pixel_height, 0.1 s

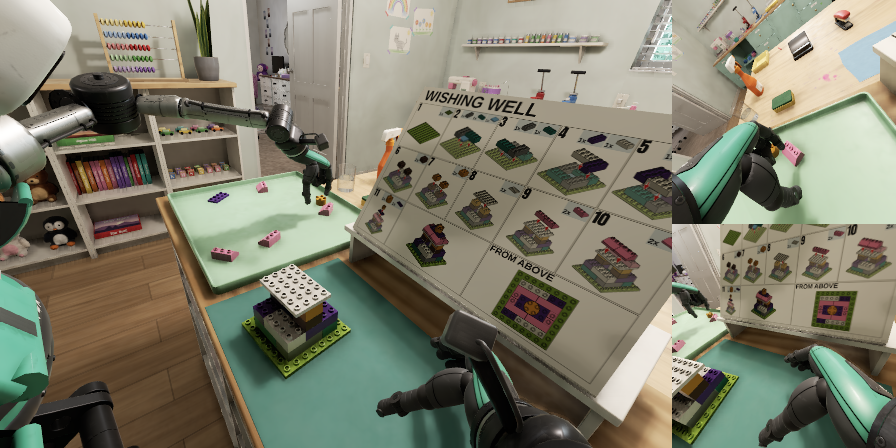R 109 329 232, -49 72 50, 72 0 70, 96, tips 15 -12 123, 21 106 124, 4 106 125, -13 107 122, -28 104 102. L -37 319 740, 0 100 0, -61 0 -79, 38, tips 15 -10 124, 15 -84 125, 6 -43 75, -10 -40 66, -21 -39 60. Camera 393, 2 48 88, 100 -4 0

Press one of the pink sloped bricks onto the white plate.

R416373064 L321194067501480500501t500501500i500500500m500500500r500500500l500500500
